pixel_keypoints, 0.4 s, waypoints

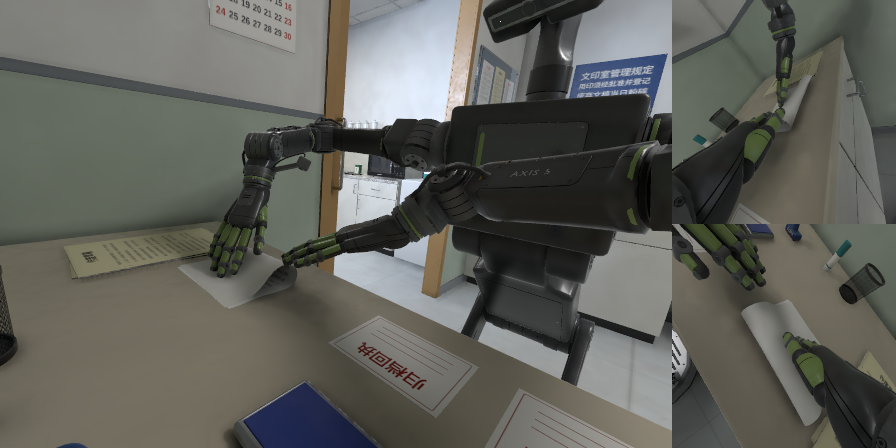R -160 59 639, 9 88 47, -36 47 -81, 30, tips 56 104 75, 26 143 98, 5 154 101, -18 144 98, -40 123 85. L 17 99 494, -27 92 30, 95 30 -8, 30, tips 56 -104 75, 27 -144 97, 4 -153 102, -18 -145 98, -40 -124 84. Camera 1055, 6 -97 -23

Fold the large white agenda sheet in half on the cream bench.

R412463501430532497419548505t500500500i500501499m499499502r500500500l500499501 L516490665509581654487573641t499500501i500500499m500501500r501500500l500499499
